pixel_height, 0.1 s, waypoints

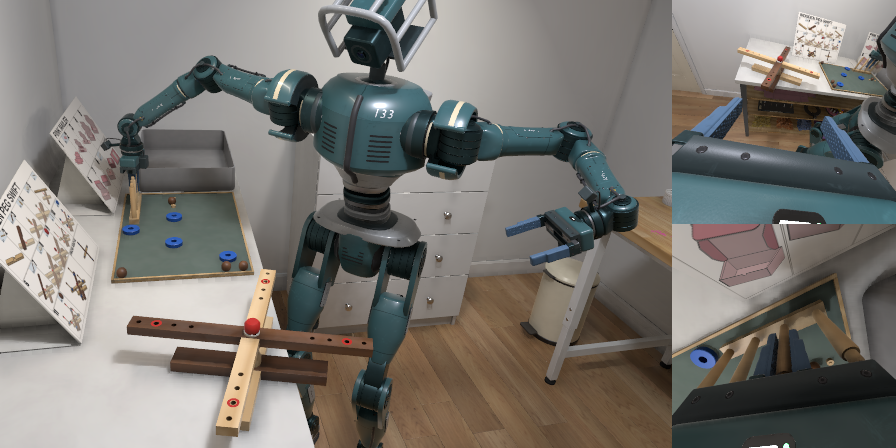R -572 726 1600, 0 100 0, -5 0 100, 14. L 435 494 984, -92 37 -12, -12 0 99, 110. Base. Camera 796, 4 44 90, 100 -10 0

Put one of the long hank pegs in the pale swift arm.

R133184085500500500486 L522243302500500500500 B500500500
